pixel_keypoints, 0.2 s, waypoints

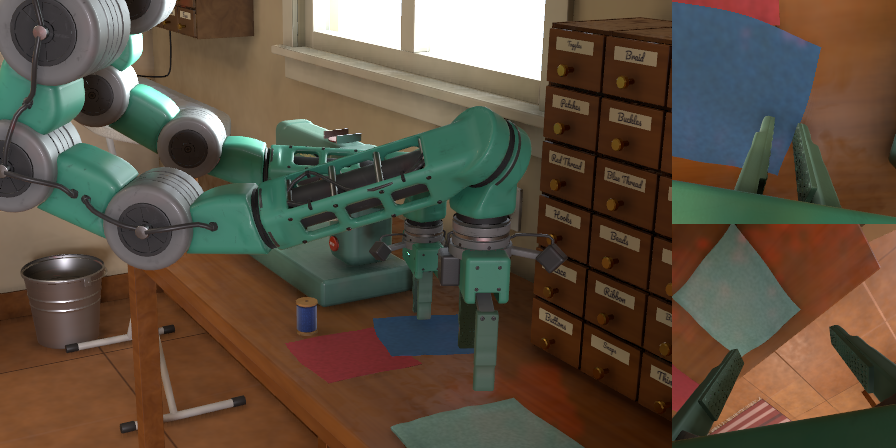R 160 153 1172, 0 96 29, 3 29 -96, 104. L 144 156 1724, 0 96 29, -14 -29 95, 22. Base. Camera 659, 0 -96 -29

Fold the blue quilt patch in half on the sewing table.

L585541501581634501587648501 B500500500
